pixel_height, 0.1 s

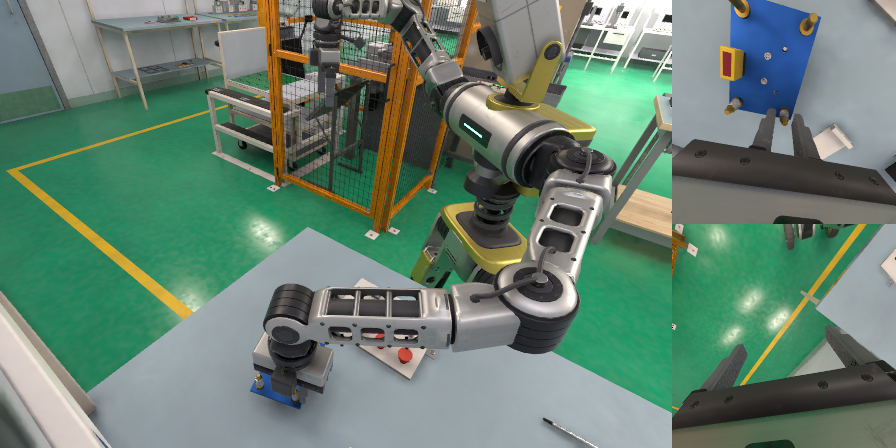R -14 288 952, 0 100 0, 21 0 -98, 110. L -37 569 274, 0 100 0, 95 0 -31, 24. Base. Camera 647, 3 61 79, 100 -6 0

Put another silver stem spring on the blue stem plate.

R324094359 L294390078500500500505
